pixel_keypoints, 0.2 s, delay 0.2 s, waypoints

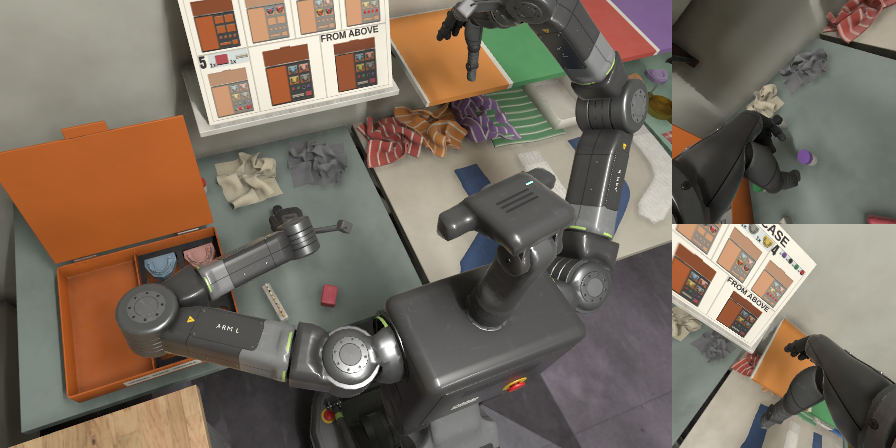R 231 -324 906, -7 51 86, -34 -82 46, 96, tips 15 -12 123, 21 106 124, 4 106 125, -13 107 122, -28 104 102. L -98 35 1149, -7 51 86, 26 84 -48, 34, tips 15 -13 124, 15 -80 125, 6 -44 74, -10 -40 66, -22 -39 59. Base. Camera 1901, 7 -51 -86

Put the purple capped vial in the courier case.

R639160500633276500606217500t500500500 L463483509466538507460505510t500500500i500500500m500500499r500500499l501500499 B500500500
